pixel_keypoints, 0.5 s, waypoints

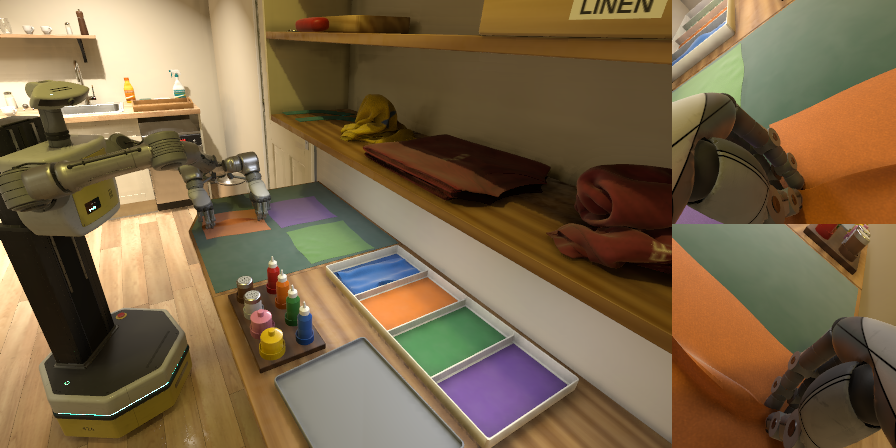R -504 3 1459, -2 89 46, 53 40 -75, 0, tips 18 47 132, 26 61 135, 7 57 134, -11 46 61. L -317 -31 1533, -2 89 45, -59 -38 71, 0, tips 18 -47 132, 26 -61 135, 7 -57 134, -11 -46 60. Base. Camera 699, 2 -89 -46

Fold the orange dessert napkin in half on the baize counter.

R369456498t501512495i499493498m499494497r499501499 L421445499t501489496i498507497m499505497r500500500 B500500500
